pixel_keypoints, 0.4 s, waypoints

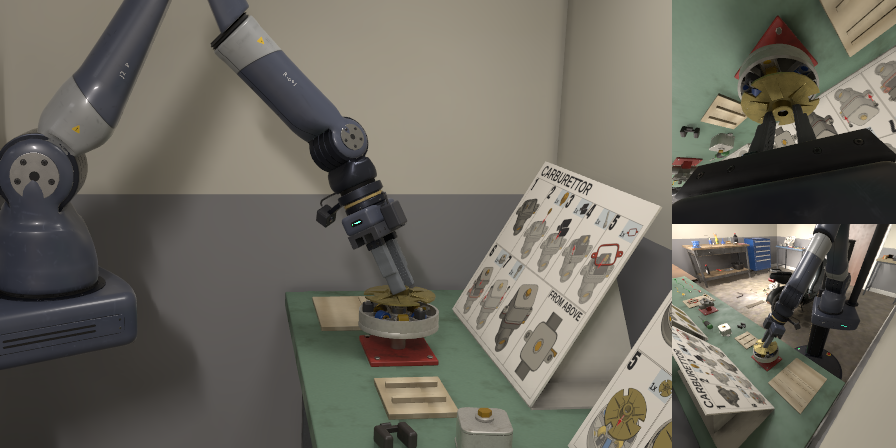R 96 86 1307, 41 91 -1, 40 -17 90, 28. Camera 1276, 2 -98 -20

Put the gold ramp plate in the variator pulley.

R529485502558599505566589499
